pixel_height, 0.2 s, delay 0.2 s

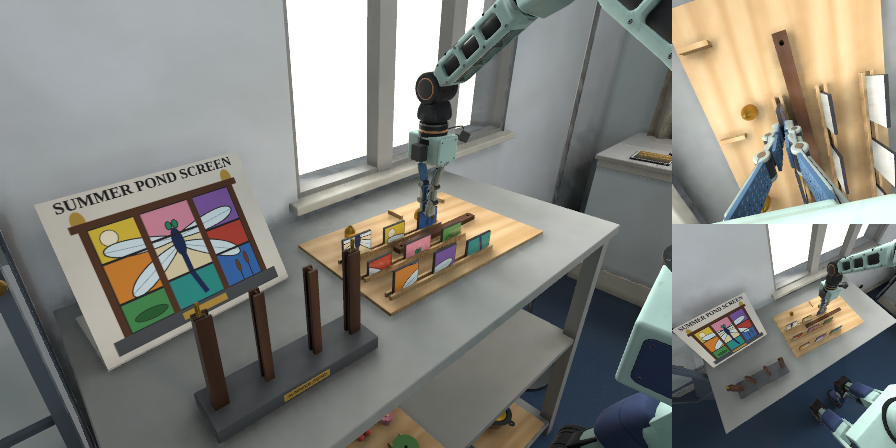R 208 437 926, 0 100 0, 59 0 -81, 5. Base. Camera 504, -1 46 89, 100 3 0

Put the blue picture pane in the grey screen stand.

R427190112500500500495 B500500500
